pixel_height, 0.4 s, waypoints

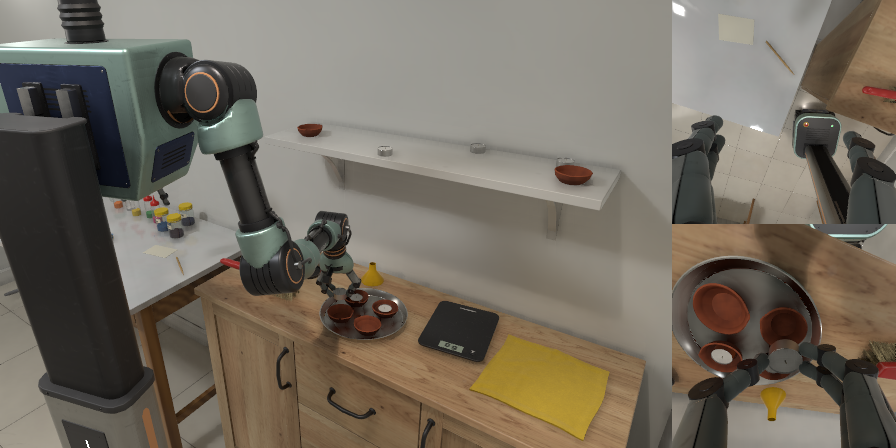R -6 737 1137, 7 96 26, -96 0 28, 32, tips 0 -25 145, 12 24 146, -12 24 146. L -603 561 1409, 0 100 0, 94 0 -33, 126, tips 0 75 145, 12 -74 147, -12 -74 147. Base. Camera 834, -1 43 91, 100 2 0

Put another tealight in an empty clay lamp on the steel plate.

R340298073500500500485t500503500i500498500m500497499 L145197273 B500500500
